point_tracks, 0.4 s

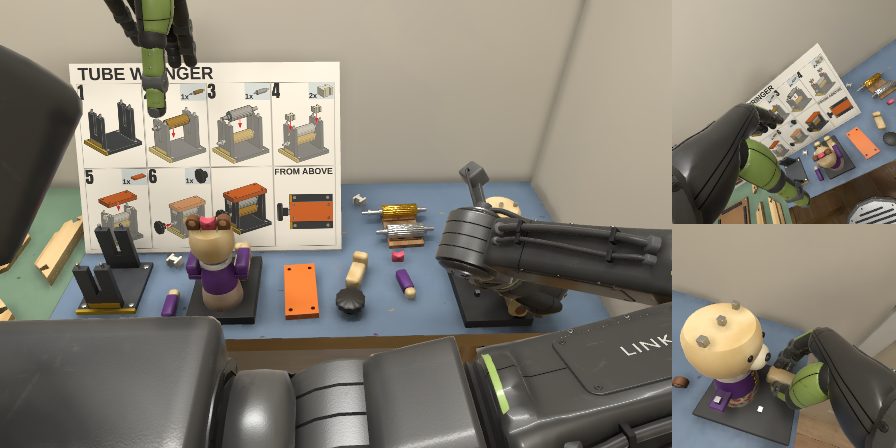R 252 92 693, 2 44 90, 100 -1 -2, 15, tips 16 32 124, 24 61 125, 7 62 125, -10 43 56, -22 42 51. L -159 -141 473, 0 78 62, 4 62 -78, 96, tips 15 12 123, 21 -106 124, 4 -106 125, -13 -107 122, -28 -104 102. Camera 546, 0 -78 -62
0: (544.2, 256.1, 0.585)
1: (500.9, 288.0, 0.693)
2: (525.8, 288.0, 0.693)
3: (0.016, 0.032, 0.124)
4: (0.024, 0.061, 0.125)
5: (0.007, 0.062, 0.125)
6: (-0.010, 0.043, 0.056)
7: (-0.022, 0.042, 0.051)
10: (140.0, -66.8, 0.398)
11: (155.3, 102.3, 0.428)
12: (182.8, 55.0, 0.518)
13: (0.015, 0.012, 0.123)
14: (0.021, -0.106, 0.124)
15: (0.004, -0.106, 0.125)
16: (-0.013, -0.107, 0.122)
17: (-0.028, -0.104, 0.102)

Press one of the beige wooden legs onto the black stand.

0: (542.9, 257.3, 0.586)
1: (505.0, 289.3, 0.694)
2: (519.3, 289.2, 0.694)
3: (0.017, 0.061, 0.112)
4: (0.022, 0.050, 0.121)
5: (0.005, 0.045, 0.115)
6: (-0.010, 0.043, 0.055)
10: (141.0, -66.5, 0.399)
11: (156.2, 102.4, 0.428)
12: (183.5, 55.1, 0.519)
